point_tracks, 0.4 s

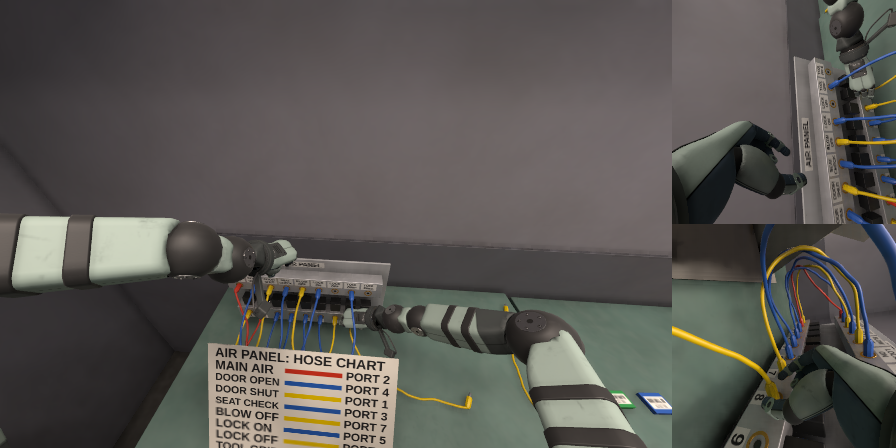R 46 326 736, -9 44 89, -99 -12 -4, 17, tips 13 19 104, 12 60 105, 5 36 62, -8 34 55. L -131 105 528, -28 50 82, -71 47 -53, 17, tips 12 -19 105, 13 -60 105, 5 -36 62, -8 -34 55. Base. Camera 1592, 0 -82 -58
0: (355.1, 320.2, 0.629)
1: (354.5, 322.7, 0.737)
2: (343.4, 321.6, 0.735)
3: (0.013, 0.019, 0.104)
4: (0.012, 0.060, 0.105)
5: (0.005, 0.036, 0.062)
6: (-0.008, 0.034, 0.055)
10: (284.3, 246.5, 0.430)
11: (272.6, 272.0, 0.518)
12: (285.8, 263.1, 0.538)
13: (0.012, -0.019, 0.105)
14: (0.013, -0.060, 0.105)
15: (0.005, -0.036, 0.062)
16: (-0.008, -0.034, 0.055)
base: (0.000, 0.000, 0.000)

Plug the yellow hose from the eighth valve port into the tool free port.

0: (358.4, 319.7, 0.608)
1: (357.1, 323.6, 0.715)
2: (345.7, 322.0, 0.714)
3: (0.012, 0.018, 0.104)
10: (284.2, 246.5, 0.430)
11: (272.5, 272.1, 0.518)
12: (285.9, 263.0, 0.538)
13: (0.012, -0.018, 0.105)
15: (0.005, -0.036, 0.063)
16: (-0.008, -0.034, 0.054)
